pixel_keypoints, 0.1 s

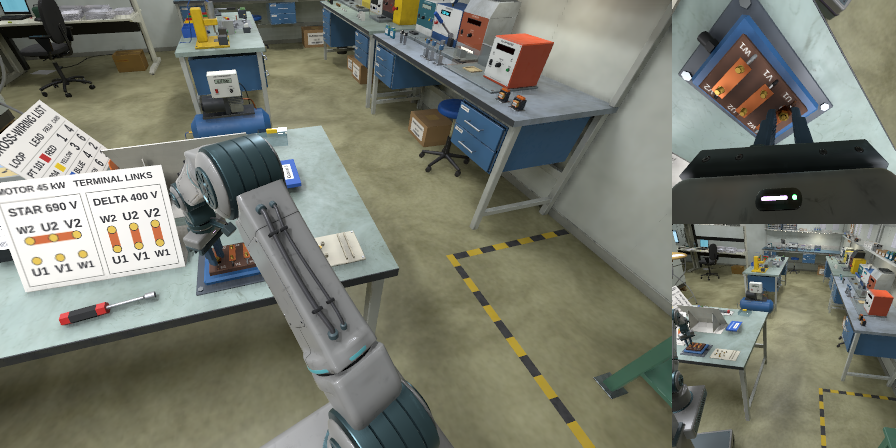R -333 93 856, 0 73 68, -34 64 -69, 21. Base. Camera 722, 0 -73 -68

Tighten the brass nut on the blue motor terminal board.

R368502500381540500380557499 B500500500
